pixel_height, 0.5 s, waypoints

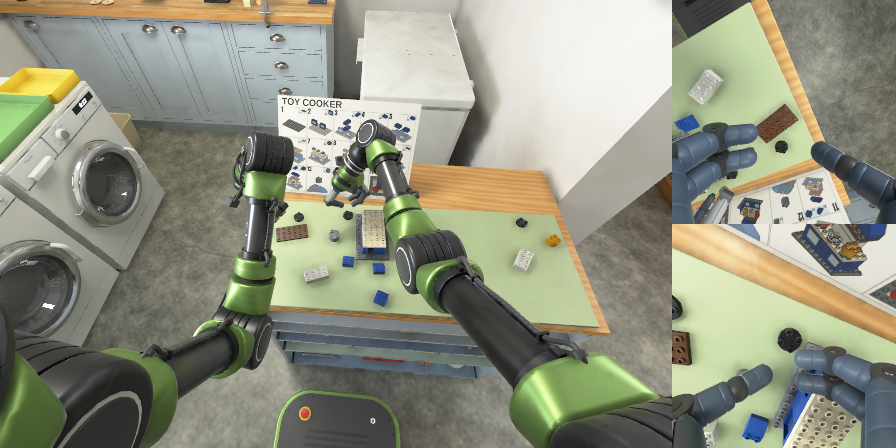R 32 719 556, 0 100 0, 92 0 40, 18, tips 0 -18 129, 12 17 131, -12 17 130. L -179 610 454, 0 100 0, -82 0 57, 44, tips 0 31 129, 12 -30 130, -12 -30 131. Base. Camera 795, 0 83 56, 100 0 0

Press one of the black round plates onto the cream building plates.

R346205068500499500501t500500500i500500500m500500500 L263210185500500500501t500500500i500500500m500500500 B500500500
